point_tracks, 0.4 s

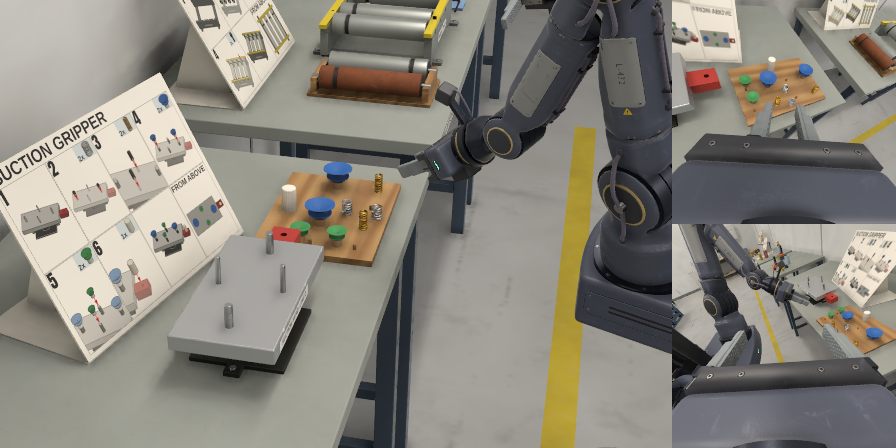R 346 -347 1907, -43 65 -62, -85 -7 52, 110. L 124 -94 1753, -57 18 80, 66 -48 58, 32. Camera 951, 1 -87 -49
0: (560.3, -17.4, 1.981)
1: (575.3, 18.4, 1.873)
2: (503.0, 20.0, 1.940)
10: (465.0, 145.3, 1.657)
11: (424.2, 155.7, 1.768)
12: (403.5, 170.6, 1.738)

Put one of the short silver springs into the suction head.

0: (560.4, -17.5, 1.981)
1: (575.5, 18.4, 1.873)
2: (503.2, 19.9, 1.940)
10: (459.6, 144.6, 1.673)
11: (419.5, 156.6, 1.784)
12: (399.0, 170.9, 1.753)
